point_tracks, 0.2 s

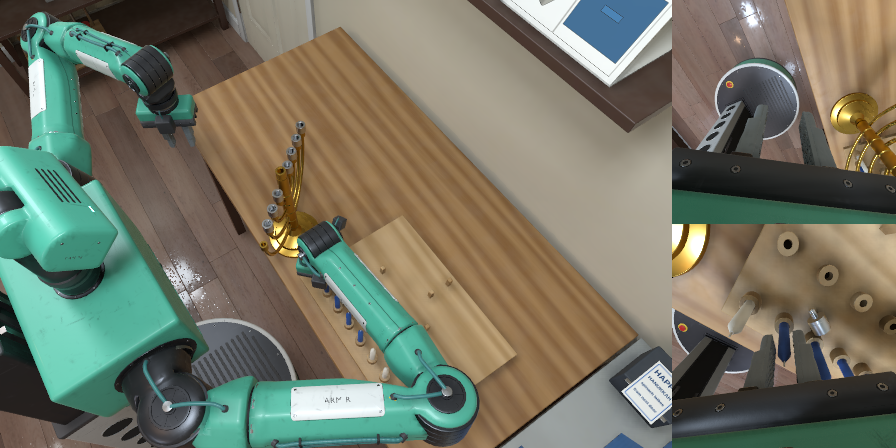R -23 138 1141, 3 48 88, 97 18 -14, 19. L -346 -188 1097, 3 48 88, 100 -5 -1, 34. Base. Camera 1146, -3 -48 -88
0: (322.0, 261.1, 1.035)
1: (316.9, 280.4, 1.143)
2: (333.1, 283.7, 1.138)
10: (162.6, 102.4, 0.992)
11: (192.7, 138.9, 1.097)
12: (168.9, 140.1, 1.098)
base: (0.000, 0.000, 0.000)

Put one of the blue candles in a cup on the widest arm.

0: (322.0, 261.1, 1.035)
1: (320.8, 281.1, 1.142)
2: (329.2, 282.8, 1.139)
10: (162.6, 102.4, 0.992)
11: (192.7, 138.9, 1.097)
12: (168.9, 140.0, 1.098)
